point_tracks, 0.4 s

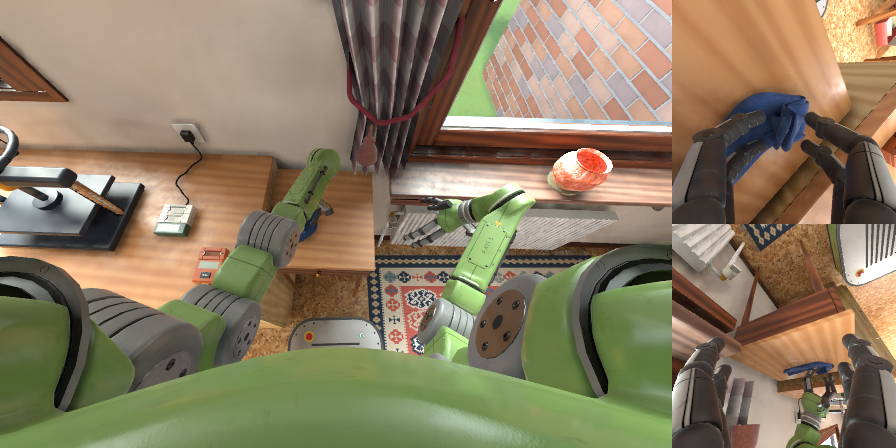R 261 -6 758, -48 15 86, -48 78 -40, 126, tips 18 -74 147, 18 74 147, -18 74 147, -18 -74 147. L -118 -3 853, -33 68 66, -62 37 -69, 43, tips 18 30 146, 18 -29 147, -18 -29 146, -18 29 146. Base. Camera 1545, 0 -45 -89
0: (453.6, 213.9, 0.654)
1: (426.5, 203.5, 0.787)
2: (410.6, 240.0, 0.728)
3: (0.018, -0.074, 0.147)
4: (0.018, 0.074, 0.147)
5: (-0.018, 0.074, 0.147)
6: (-0.018, -0.074, 0.147)
10: (310.4, 196.7, 0.774)
11: (294.9, 225.7, 0.832)
12: (307.6, 219.1, 0.875)
13: (0.018, 0.030, 0.146)
14: (0.018, -0.029, 0.147)
15: (-0.018, -0.029, 0.146)
16: (-0.018, 0.029, 0.146)
base: (0.000, 0.000, 0.000)

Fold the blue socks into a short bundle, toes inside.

0: (453.6, 213.9, 0.654)
1: (426.4, 203.5, 0.787)
2: (410.6, 240.0, 0.728)
10: (311.5, 196.2, 0.775)
11: (295.7, 225.2, 0.832)
12: (308.7, 218.5, 0.877)
14: (0.018, -0.030, 0.147)
15: (-0.018, -0.030, 0.147)
16: (-0.018, 0.030, 0.147)
